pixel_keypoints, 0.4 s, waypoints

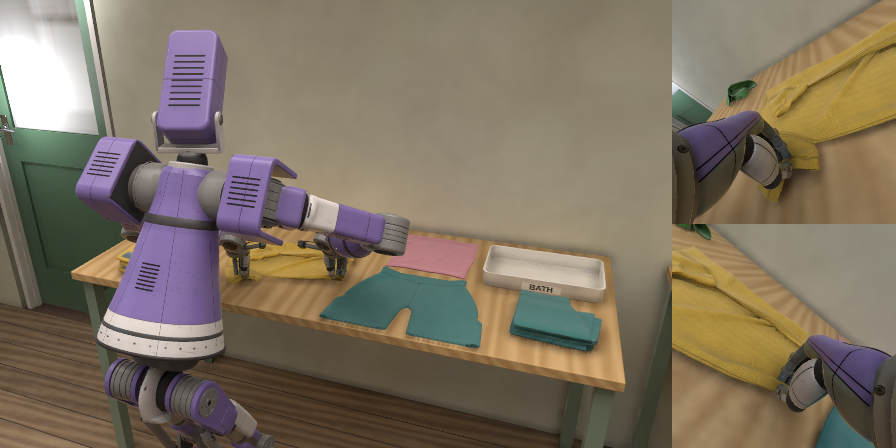R -8 164 1812, 2 90 43, 23 -43 88, 1, tips 17 44 120, 21 59 123, 4 61 123, -12 61 121. L -288 164 1821, 1 90 43, 11 42 -90, 4, tips 16 -42 120, 21 -59 123, 4 -63 124, -12 -63 122. Base. Camera 879, -1 -92 -39

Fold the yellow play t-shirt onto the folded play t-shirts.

R495526502497578504497575499t500505499i500496499m500497500r500497500 L406524502409576505409573500t500495499i500505499m500504500r500504500 B500500500
